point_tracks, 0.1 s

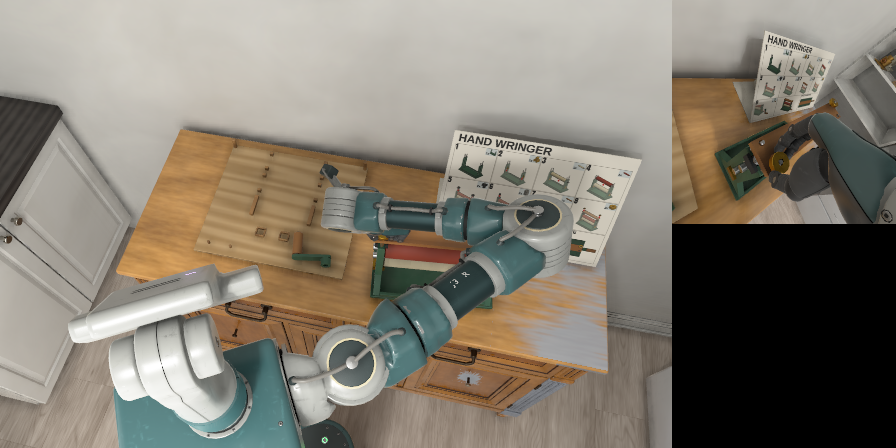R 102 18 1126, 1 48 88, 91 -37 19, 22, tips 16 26 124, 24 63 125, 6 63 125, -10 43 56, -22 42 51. Base. Camera 1256, -2 -48 -88
0: (387.4, 202.5, 1.021)
1: (374.3, 235.3, 1.122)
2: (391.8, 227.9, 1.130)
3: (0.016, 0.026, 0.124)
4: (0.024, 0.063, 0.125)
5: (0.006, 0.063, 0.125)
6: (-0.010, 0.043, 0.056)
7: (-0.022, 0.042, 0.051)
base: (0.000, 0.000, 0.000)

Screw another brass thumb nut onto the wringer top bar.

0: (386.5, 201.9, 1.020)
1: (376.3, 231.2, 1.125)
2: (388.8, 230.6, 1.126)
3: (0.019, 0.044, 0.119)
4: (0.022, 0.051, 0.121)
5: (0.006, 0.057, 0.123)
6: (-0.011, 0.043, 0.055)
